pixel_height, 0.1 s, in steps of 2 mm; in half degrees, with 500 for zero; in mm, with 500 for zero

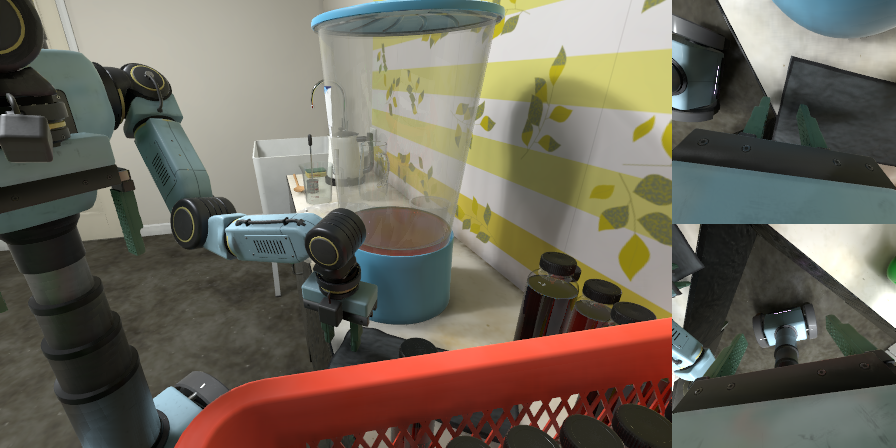R -263 164 291, 0 100 0, -55 0 -83, 110. L -1 418 466, 3 99 13, 90 3 -43, 39. Camera 1224, -1 40 92, 100 3 0

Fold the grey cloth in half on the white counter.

R072266530 L341342398500500500500
